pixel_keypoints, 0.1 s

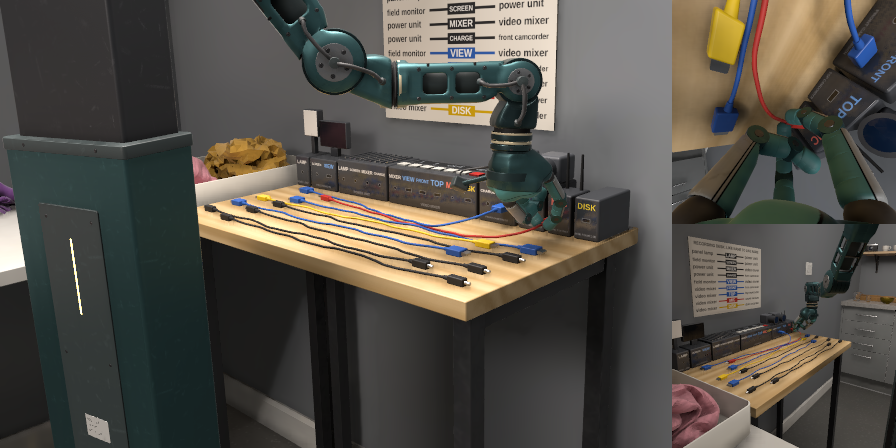R 325 -1 1199, 46 67 58, 58 -72 37, 17, tips 0 29 103, 9 5 152, -9 5 152. Base. Camera 355, -5 -97 -26

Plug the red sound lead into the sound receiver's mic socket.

R683412504703498506709485502t500501503i500500501m501500501 B500500500
